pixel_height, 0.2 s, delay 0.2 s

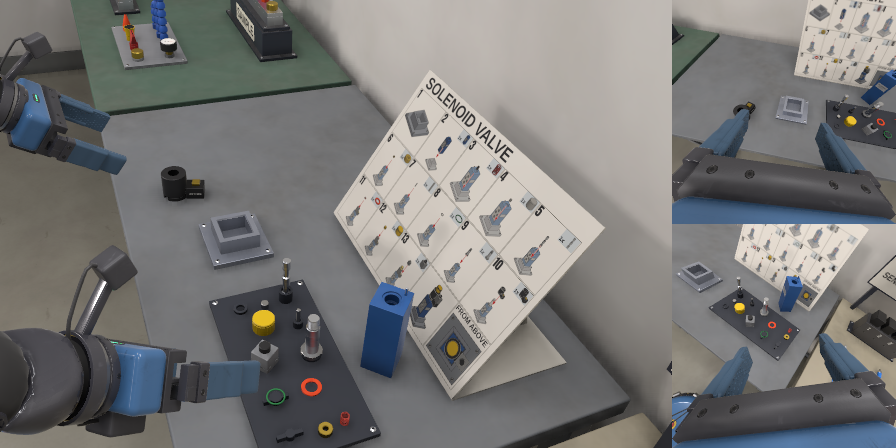R -90 493 377, 57 61 55, 82 -39 -41, 94. L -288 491 758, 71 58 40, 44 8 -89, 94. Base. Camera 709, 4 63 77, 100 -7 0

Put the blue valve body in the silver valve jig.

R204368216500500500500 L105140218500500500500 B559593512
